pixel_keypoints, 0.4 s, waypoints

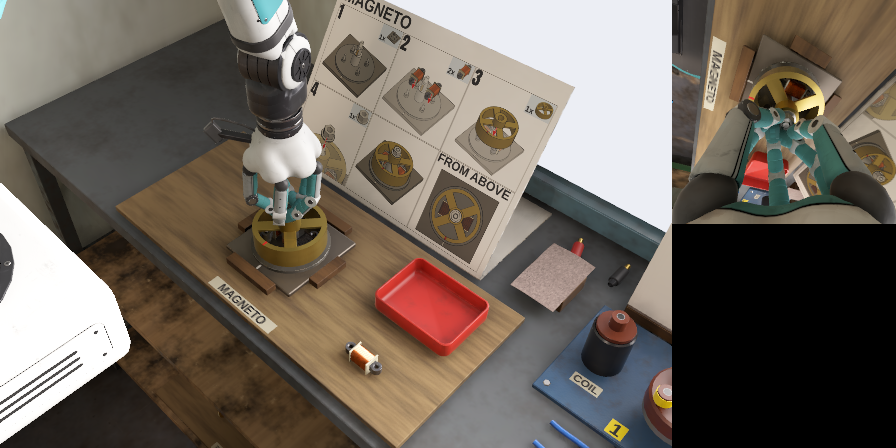R -70 -21 1038, 1 71 71, 95 -23 22, 13, tips 0 -12 143, 3 15 136, -13 11 137, -14 -5 139, -9 -14 144. Camera 817, -1 -70 -71

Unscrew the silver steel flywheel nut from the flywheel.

R446379502444479503458474501t500499499i504485504m514495502r509508499l505511494
